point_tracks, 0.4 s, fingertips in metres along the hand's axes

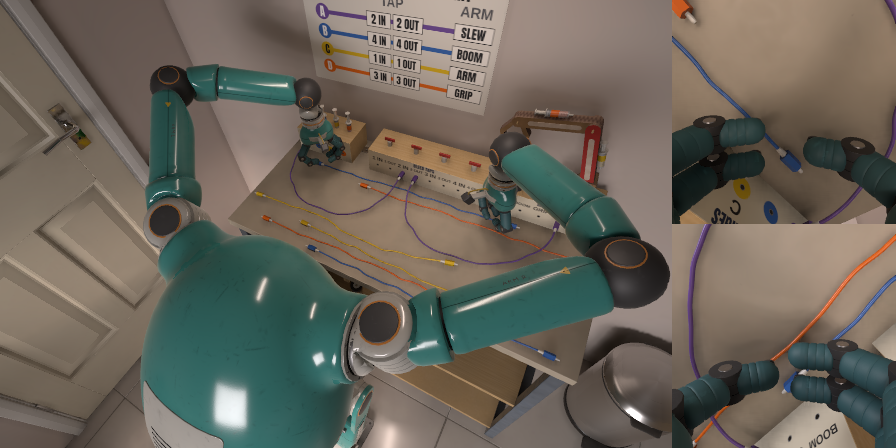R 374 -9 910, 20 55 81, -21 -79 58, 6, tips 0 -12 129, 12 11 130, -12 11 131. L -35 -181 1103, 15 56 82, -94 33 -5, 23, tips 0 20 130, 12 -19 131, -12 -19 130. Base. Camera 826, -12 -60 -79
0: (499.9, 188.0, 0.812)
1: (494.6, 223.6, 0.902)
2: (489.8, 215.1, 0.917)
3 thumb: (0.000, -0.012, 0.129)
4 index: (0.012, 0.011, 0.130)
5 middle: (-0.012, 0.011, 0.131)
10: (314.8, 129.0, 1.005)
11: (315.9, 162.8, 1.102)
12: (329.8, 158.1, 1.104)
13 thumb: (0.000, 0.020, 0.130)
14 index: (0.012, -0.019, 0.131)
15 middle: (-0.012, -0.019, 0.130)
base: (0.000, 0.000, 0.000)

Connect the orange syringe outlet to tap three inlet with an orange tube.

0: (557.5, 205.1, 0.767)
1: (543.2, 241.4, 0.857)
2: (541.1, 231.7, 0.871)
3 thumb: (0.000, -0.013, 0.129)
10: (329.7, 133.7, 0.987)
11: (330.8, 169.2, 1.080)
12: (342.5, 161.2, 1.090)
13 thumb: (0.000, 0.021, 0.130)
15 middle: (-0.012, -0.019, 0.131)
